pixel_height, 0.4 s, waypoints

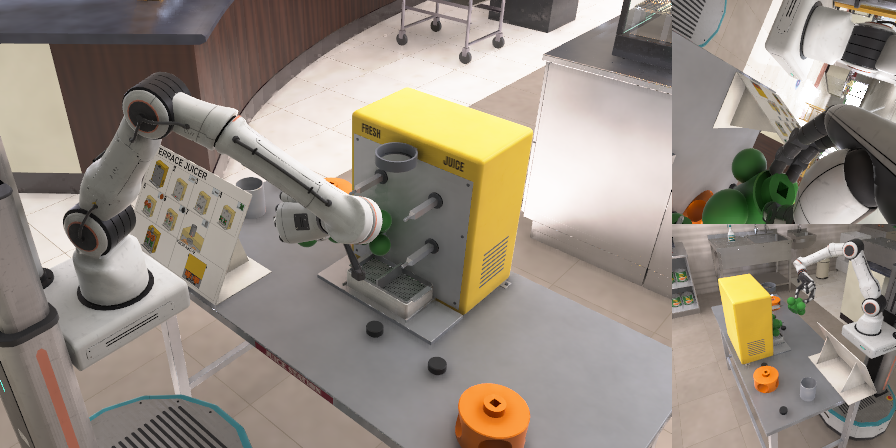R -59 831 1253, 17 42 89, -98 20 10, 33, tips 21 40 176, 35 92 178, 9 97 178, -14 61 79, -31 59 72. Base. Camera 1135, -1 56 83, 100 1 0

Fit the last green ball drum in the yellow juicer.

R344266226540543500485t504537487i496480493m499481493r500500500l501500500 B500500500
